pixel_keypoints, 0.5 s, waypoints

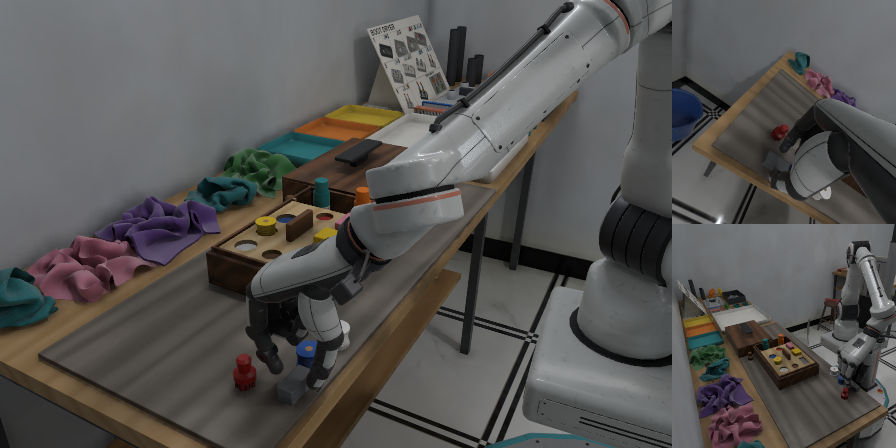R -51 179 738, -1 90 44, -87 -22 43, 19, tips 21 39 177, 22 95 178, 9 62 105, -14 57 93, -30 55 84. Camera 536, 1 -90 -44

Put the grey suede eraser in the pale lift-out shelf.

R457601507473730505444713508t500501500i500499500m500500500l501500499
